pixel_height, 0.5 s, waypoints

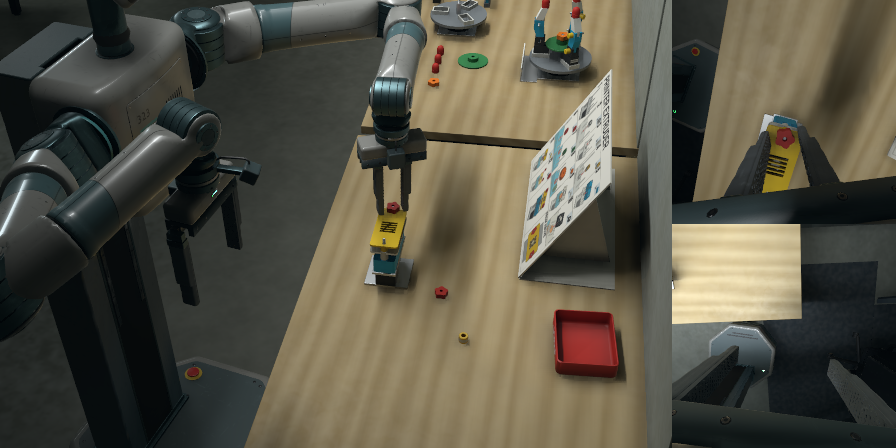R -236 970 1105, 0 100 0, -40 0 -92, 128. L 59 1193 1532, 0 100 1, 98 0 20, 39. Base. Camera 1333, -3 63 78, 100 5 0

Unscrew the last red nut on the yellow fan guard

R212267363500500500500 L392205140500492501475 B500500500
